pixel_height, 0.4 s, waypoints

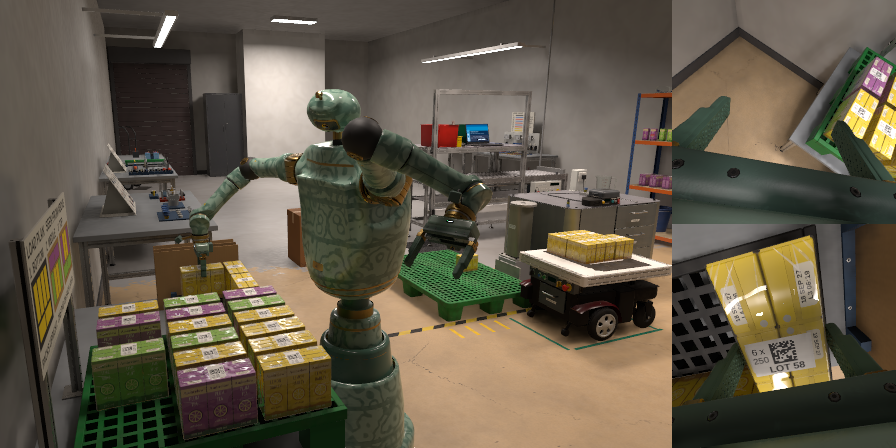R -540 624 1926, -1 100 -1, -38 0 93, 85. L 208 324 1031, -51 66 -55, -74 0 68, 110. Base. Camera 838, 0 22 98, 100 0 0

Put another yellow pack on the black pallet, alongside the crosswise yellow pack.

R201270214500502500496 L432265515 B500500500
